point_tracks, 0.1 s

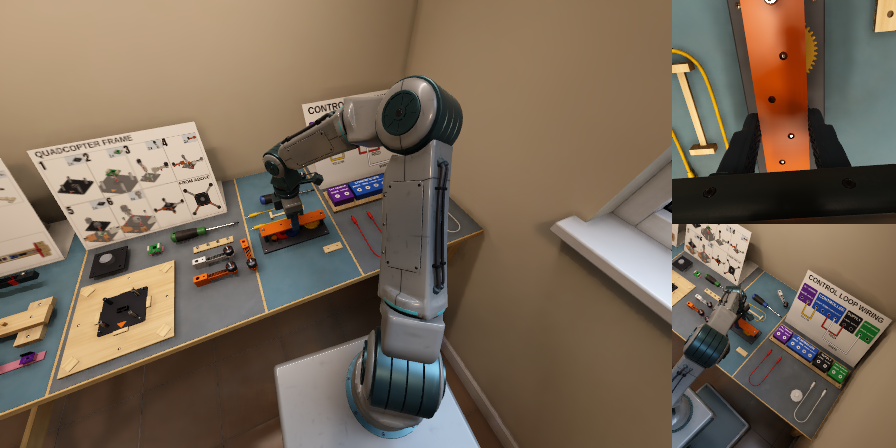R -132 -9 782, 0 65 76, 39 70 -60, 39. Base. Camera 643, 0 -66 -75
0: (286.8, 190.9, 0.691)
1: (289.6, 213.5, 0.800)
2: (295.1, 226.9, 0.764)
base: (0.000, 0.000, 0.000)

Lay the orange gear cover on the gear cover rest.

0: (286.5, 189.3, 0.687)
1: (291.1, 216.5, 0.784)
2: (293.0, 221.0, 0.772)
